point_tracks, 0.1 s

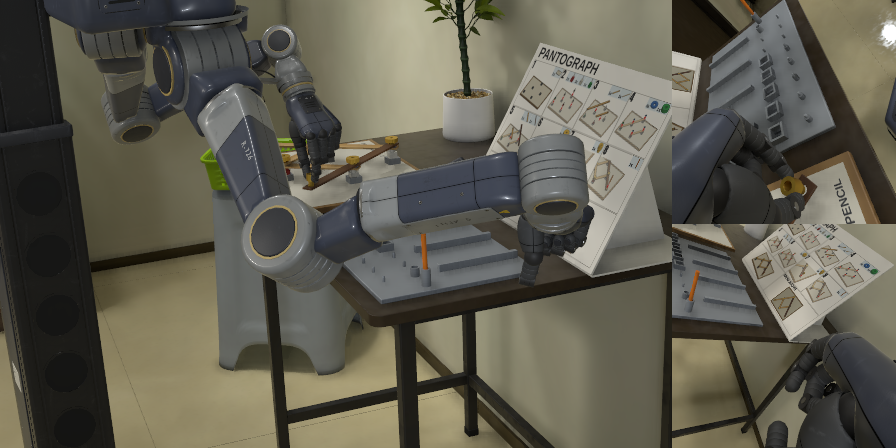R 233 52 1322, -2 80 59, 32 -56 77, 16, tips 18 25 107, 17 69 107, 6 43 74, -10 40 66, -22 39 60. L -44 -89 1980, 6 94 33, -48 -26 84, 4, tips 15 -33 124, 16 -60 125, 7 -45 63, -10 -43 56, -22 -42 51. Base. Camera 629, -6 -94 -33
0: (545.4, 183.1, 1.251)
1: (529.2, 276.0, 1.308)
2: (534.7, 258.1, 1.336)
3: (0.018, 0.025, 0.107)
4: (0.017, 0.069, 0.107)
5: (0.006, 0.043, 0.074)
6: (-0.010, 0.040, 0.066)
7: (-0.022, 0.039, 0.060)
10: (305.7, 106.2, 1.940)
11: (307.1, 171.0, 1.990)
12: (313.4, 174.1, 1.969)
13: (0.015, -0.033, 0.124)
14: (0.016, -0.060, 0.125)
15: (0.007, -0.045, 0.063)
16: (-0.010, -0.043, 0.056)
17: (-0.022, -0.042, 0.051)
base: (0.000, 0.000, 0.000)

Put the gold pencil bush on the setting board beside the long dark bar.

0: (545.4, 183.0, 1.251)
1: (529.1, 276.1, 1.308)
2: (534.7, 258.1, 1.336)
4: (0.017, 0.068, 0.108)
6: (-0.010, 0.040, 0.065)
7: (-0.021, 0.039, 0.060)
10: (305.3, 106.9, 1.941)
11: (307.2, 171.9, 1.989)
12: (312.4, 174.4, 1.972)
13: (0.016, -0.044, 0.121)
14: (0.017, -0.051, 0.122)
17: (-0.021, -0.041, 0.051)
